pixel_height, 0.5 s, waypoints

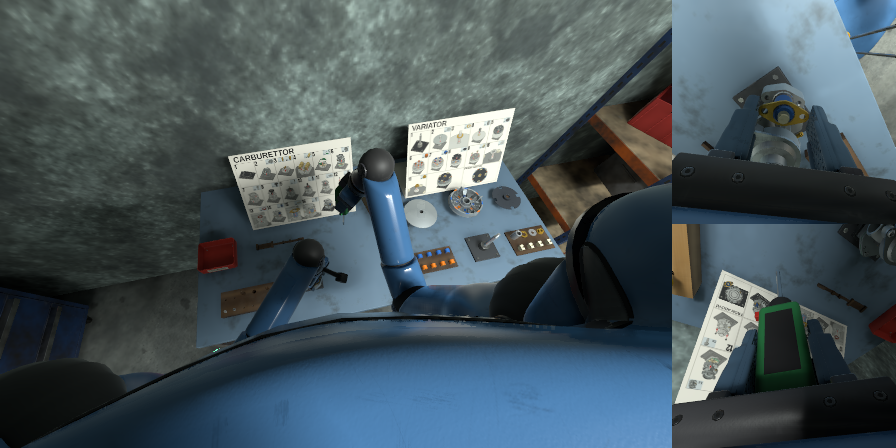R 28 642 404, -25 95 20, -62 0 -79, 46. L -65 810 221, 0 100 0, -53 0 -84, 48. Base. Camera 930, 0 89 46, 100 0 0

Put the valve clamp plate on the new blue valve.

R345201289500500500486 L315279111500500500494 B500500500
